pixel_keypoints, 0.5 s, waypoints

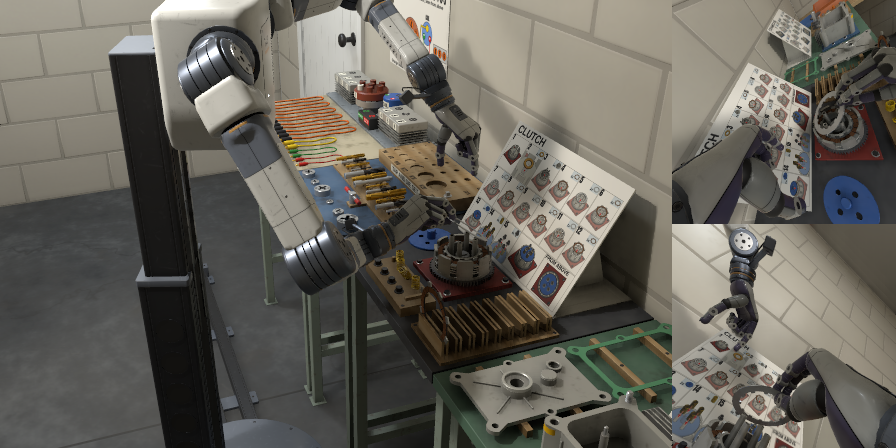R 236 -14 1589, 90 15 42, 30 -89 -34, 0, tips 15 41 124, 23 53 125, 6 53 125, -10 42 56, -22 42 51. L 279 -134 1715, 3 89 46, -76 -29 59, 50, tips 15 -2 125, 15 -92 126, 7 -43 74, -10 -41 66, -22 -39 59. Base. Camera 1746, -2 -89 -46

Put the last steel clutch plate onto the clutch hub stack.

R561488506t502512496i498493497m500494498r500500501l500500500 L622338500606405501634418499t499501500i500499500m500500499r500500500l500500500
